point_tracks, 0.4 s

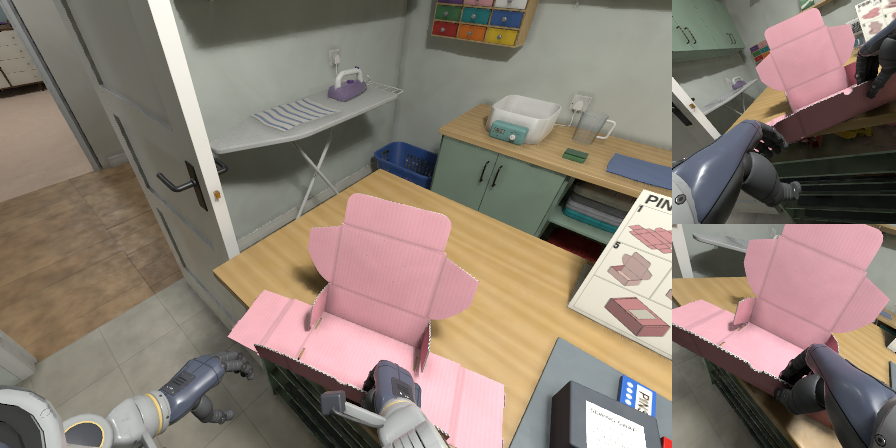R 55 302 550, -29 63 72, 35 -63 69, 0, tips 16 40 124, 20 52 124, 4 52 125, -12 51 122, -28 49 109. L -177 302 563, 39 59 71, -34 81 -48, 52, tips 15 -14 125, 21 -80 125, 4 -81 125, -13 -81 122, -27 -83 109. Base. Head 14 40. Camera 1490, 0 -76 -64
0: (395.3, 376.9, 0.464)
1: (364.6, 401.9, 0.544)
2: (367.8, 390.3, 0.557)
3: (0.016, 0.040, 0.124)
4: (0.020, 0.052, 0.124)
5: (0.004, 0.052, 0.125)
6: (-0.012, 0.051, 0.122)
7: (-0.028, 0.049, 0.109)
10: (187.9, 375.6, 0.478)
11: (225.9, 414.3, 0.546)
12: (245.8, 371.6, 0.580)
13: (0.015, -0.014, 0.125)
14: (0.021, -0.080, 0.125)
15: (0.004, -0.081, 0.125)
16: (-0.013, -0.081, 0.122)
17: (-0.027, -0.083, 0.109)
base: (0.000, 0.000, 0.000)
head: (0.244, 0.702)

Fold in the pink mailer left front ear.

0: (394.5, 378.0, 0.468)
1: (364.2, 403.3, 0.547)
2: (367.5, 391.9, 0.561)
3: (0.019, 0.074, 0.106)
4: (0.020, 0.036, 0.116)
5: (0.005, 0.043, 0.120)
6: (-0.012, 0.047, 0.120)
10: (200.0, 352.5, 0.502)
11: (235.7, 393.9, 0.566)
12: (255.8, 354.4, 0.600)
